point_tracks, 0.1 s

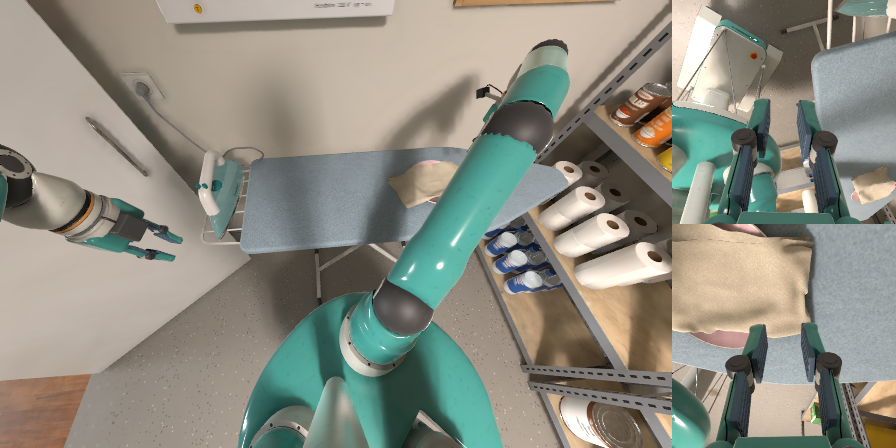R 427 -224 673, -6 52 85, 92 -29 25, 30. L -326 45 433, 12 40 91, 16 -91 38, 24. Camera 1477, 0 -50 -86
0: (505.3, 110.3, 0.571)
1: (470.7, 150.1, 0.667)
2: (483.4, 146.6, 0.679)
10: (99.7, 220.9, 0.324)
11: (171.5, 235.6, 0.442)
12: (161.4, 257.1, 0.425)

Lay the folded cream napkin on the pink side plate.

0: (496.0, 107.3, 0.550)
1: (457.5, 149.9, 0.642)
2: (478.7, 144.3, 0.662)
10: (99.3, 221.1, 0.324)
11: (171.2, 235.7, 0.442)
12: (161.2, 257.2, 0.425)
